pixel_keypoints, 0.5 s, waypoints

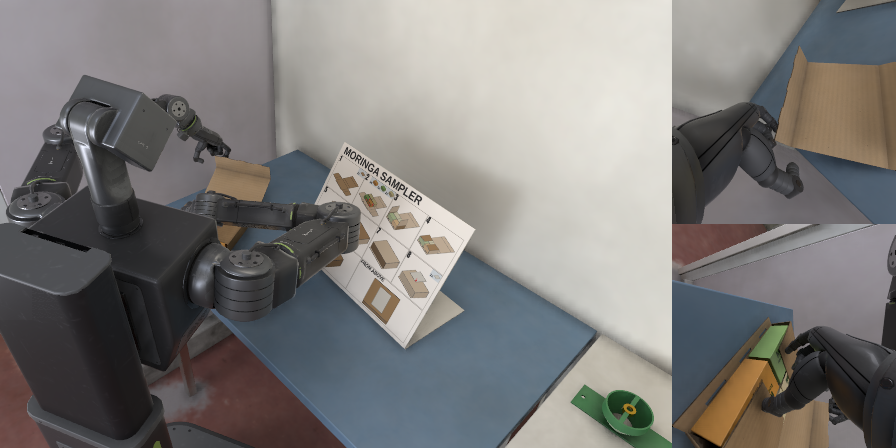R -351 12 1354, 15 29 95, -95 -23 22, 47, tips 10 0 104, 13 81 104, 5 37 63, -8 34 56, -18 33 50. L -362 -181 1539, -10 80 60, -90 18 -39, 31, tips 13 -9 91, 13 -69 92, 5 -37 63, -8 -34 56, -18 -33 50. Base. Camera 1709, 4 -79 -62

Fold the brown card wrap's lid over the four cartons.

R346487506374513506356506504t511503501i504495501m500500500r500501500l500500500 L358351453352408462374410451i500500500m500500500r500500499l500500499 B500500500
